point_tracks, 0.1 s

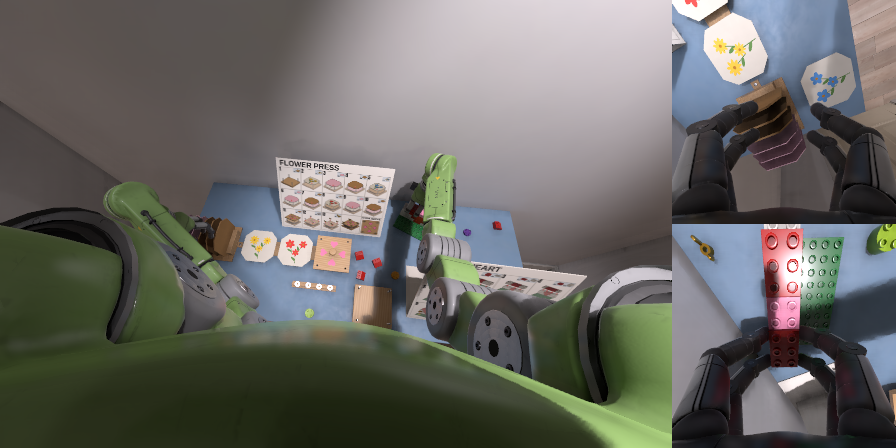R 320 -68 915, 0 41 91, -52 78 -36, 25, tips 18 -20 146, 18 21 146, -18 21 146, -18 -20 145. L -443 58 716, 0 42 91, -54 76 -35, 58, tips 19 37 146, 18 -37 147, -18 -37 147, -18 37 146. Base. Camera 1666, 0 -42 -91
0: (424.1, 190.2, 0.806)
1: (415.5, 202.2, 0.923)
2: (411.2, 210.4, 0.907)
3: (0.018, -0.020, 0.146)
4: (0.018, 0.021, 0.146)
5: (-0.018, 0.021, 0.146)
6: (-0.018, -0.020, 0.145)
10: (171.4, 225.5, 0.607)
11: (186.9, 250.8, 0.702)
12: (205.4, 231.6, 0.730)
13: (0.019, 0.037, 0.146)
14: (0.018, -0.037, 0.147)
15: (-0.018, -0.037, 0.147)
16: (-0.018, 0.037, 0.146)
base: (0.000, 0.000, 0.000)

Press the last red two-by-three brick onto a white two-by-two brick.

0: (423.6, 190.9, 0.810)
1: (414.5, 204.1, 0.924)
2: (411.5, 209.7, 0.913)
3: (0.018, 0.004, 0.135)
4: (0.018, -0.013, 0.129)
5: (-0.018, -0.012, 0.130)
6: (-0.018, 0.013, 0.129)
10: (171.6, 225.4, 0.608)
11: (187.1, 250.6, 0.703)
12: (205.5, 231.5, 0.730)
